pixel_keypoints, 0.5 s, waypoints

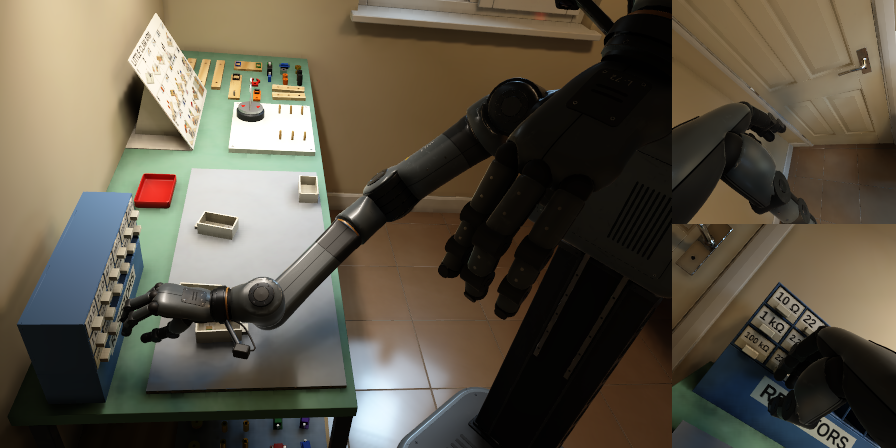R -340 186 904, -78 53 33, -61 -59 -53, 20, tips 16 29 124, 25 65 125, 6 66 125, -13 40 67. L 133 12 390, -10 79 61, 75 -34 57, 96, tips 17 13 122, 29 -106 123, 6 -107 125, -18 -107 121. Camera 812, 11 -79 -61

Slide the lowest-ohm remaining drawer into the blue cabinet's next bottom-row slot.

R368587520341639541322616551t500500500i500501500m500500500r500500500 L739295501715483502632568499
